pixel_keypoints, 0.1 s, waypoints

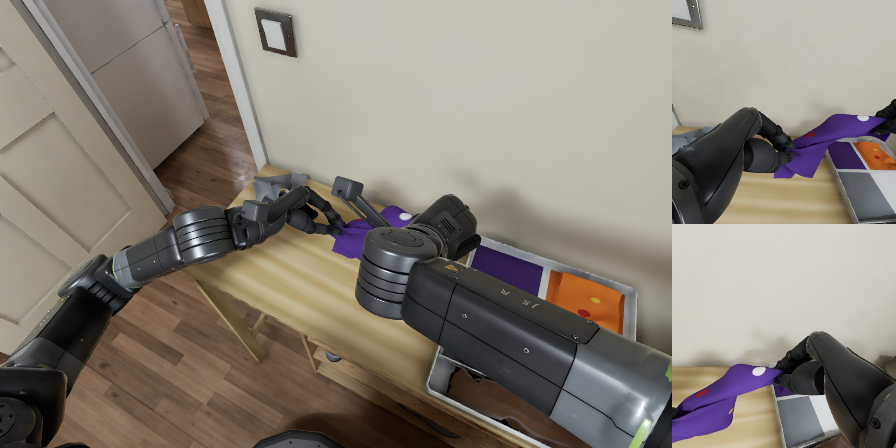R 138 9 558, 4 19 98, 80 -60 9, 0, tips 16 42 125, 24 51 126, 5 46 125, -10 43 56, -22 41 51. L -2 5 640, 79 43 45, -20 86 -47, 0, tips 15 -41 125, 24 -52 126, 7 -49 126, -10 -43 56, -22 -41 51. Base. Camera 1613, -5 -58 -81

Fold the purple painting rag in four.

R613488504585518503594505504t501518494i497491497m500494496r500500500l500500500 L440451492495510497499492499t501483494i497510496m498508496r500500500l500500500 B500500500
